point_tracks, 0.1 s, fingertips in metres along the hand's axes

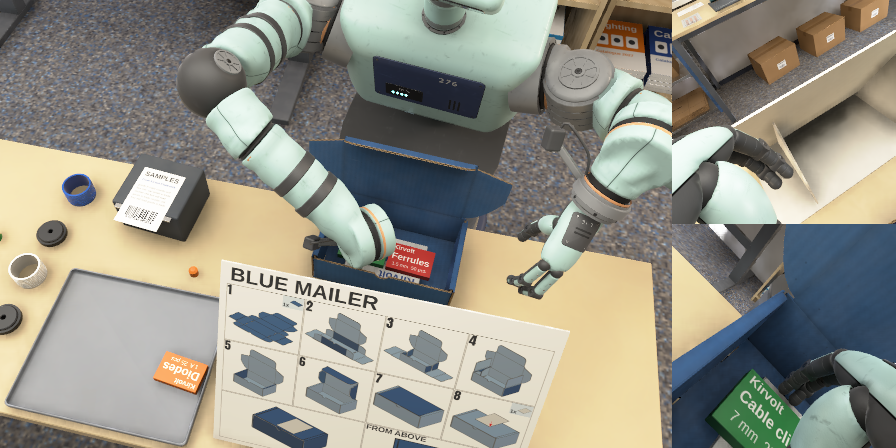R 49 37 1062, -2 57 82, 27 -79 55, 65, tips 13 1 105, 18 78 105, 3 78 106. L 233 43 790, -32 23 92, 25 -91 32, 47, tips 13 -9 104, 17 -69 106, 3 -69 105. Base. Camera 1717, 2 -54 -84
0: (368.7, 202.6, 0.964)
1: (357.5, 265.6, 1.039)
2: (369.9, 225.1, 1.086)
3 thumb: (0.013, 0.001, 0.105)
4 index: (0.018, 0.078, 0.105)
5 middle: (0.003, 0.078, 0.106)
10: (585.8, 236.8, 0.680)
11: (524.3, 232.8, 0.800)
12: (515.9, 282.3, 0.779)
13 thumb: (0.013, -0.009, 0.104)
14 index: (0.017, -0.069, 0.106)
15 middle: (0.003, -0.069, 0.105)
base: (0.000, 0.000, 0.000)

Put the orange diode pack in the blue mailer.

0: (368.9, 200.9, 0.960)
1: (357.5, 264.5, 1.035)
2: (370.1, 223.5, 1.082)
3 thumb: (0.013, 0.001, 0.104)
10: (585.7, 236.8, 0.680)
11: (524.3, 232.7, 0.800)
12: (515.9, 282.5, 0.779)
13 thumb: (0.012, -0.009, 0.104)
